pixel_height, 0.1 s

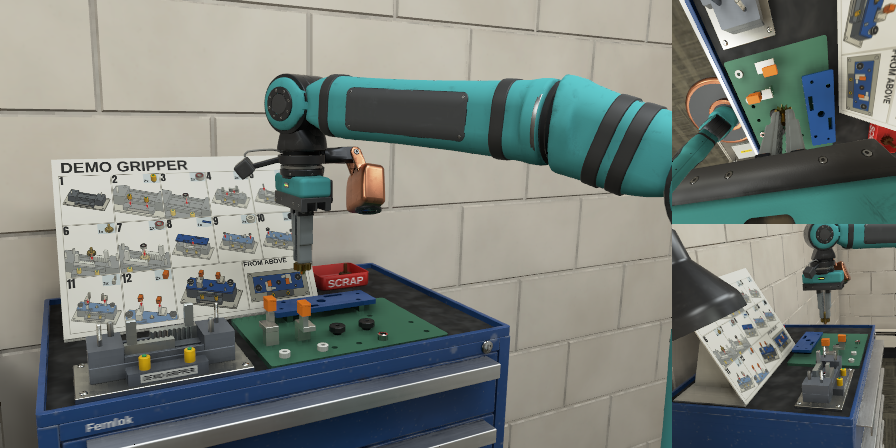R -50 199 850, 1 100 0, -43 0 90, 7. Camera 323, 0 18 98, 100 -1 0

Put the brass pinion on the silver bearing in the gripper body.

R262259124499500501493
